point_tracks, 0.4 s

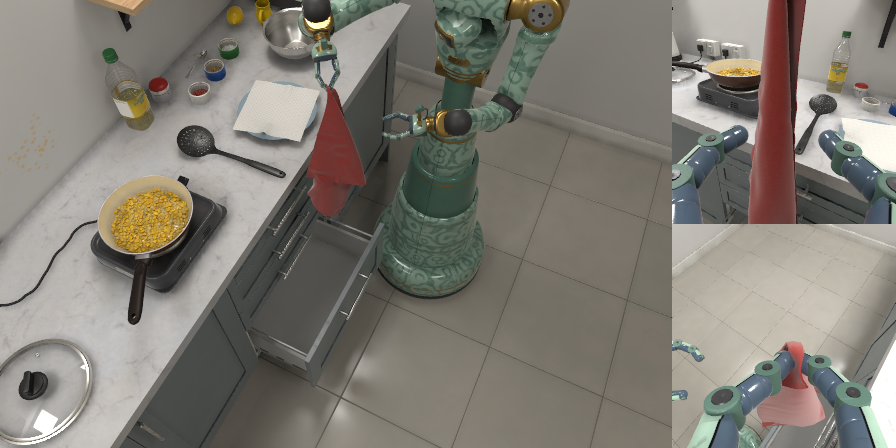R -13 -311 1247, 18 98 9, -98 19 -8, 0, tips 0 0 97, 0 7 99. L 121 -237 1344, -99 3 12, 4 -85 53, 36, tips 0 23 96, 0 -23 97. Camera 2193, -3 -54 -84
0: (319.7, 31.1, 1.237)
1: (333.7, 84.2, 1.248)
2: (325.0, 85.7, 1.247)
3: (0.000, 0.000, 0.097)
4: (0.000, 0.007, 0.099)
10: (434.9, 122.8, 1.330)
11: (384.7, 116.9, 1.359)
12: (384.9, 134.3, 1.330)
13: (0.000, 0.023, 0.096)
14: (0.000, -0.023, 0.097)

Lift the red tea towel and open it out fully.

0: (319.7, 31.0, 1.237)
1: (333.6, 84.2, 1.248)
2: (324.9, 85.6, 1.247)
3: (0.000, 0.019, 0.085)
4: (0.000, -0.023, 0.079)
10: (434.9, 122.8, 1.330)
11: (384.6, 116.9, 1.359)
12: (384.9, 134.3, 1.330)
14: (0.000, -0.024, 0.097)
